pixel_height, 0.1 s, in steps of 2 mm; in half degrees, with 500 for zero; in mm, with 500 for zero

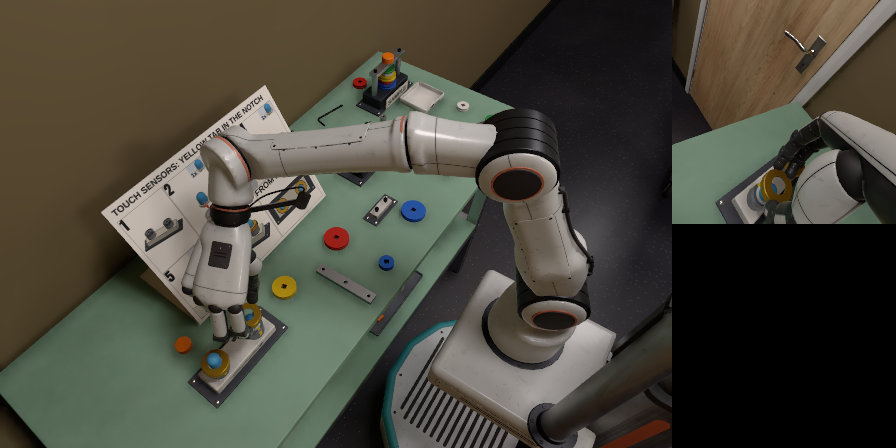R -180 788 380, 0 100 0, -22 0 -98, 41, tips 21 35 176, 34 98 178, 9 97 178, -15 61 80, -31 59 72. Camera 1749, -2 81 59, 100 2 0

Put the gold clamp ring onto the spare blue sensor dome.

R245312479500500500485t501515496i499493499m500492498r500501499l501499500
